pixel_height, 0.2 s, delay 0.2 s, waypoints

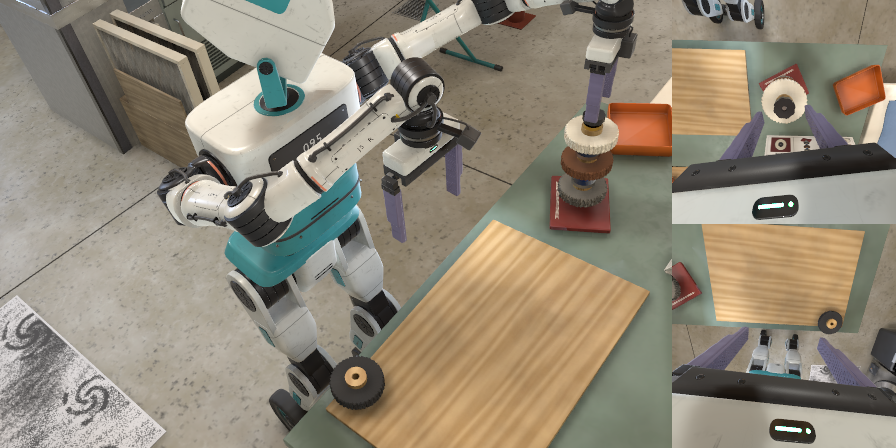R 30 810 774, 0 100 0, -73 0 -69, 128. L 399 863 1069, 0 100 0, 52 0 85, 76. Camera 1166, -11 72 68, 99 15 0

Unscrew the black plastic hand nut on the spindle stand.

R426209357 L597102303500500500503
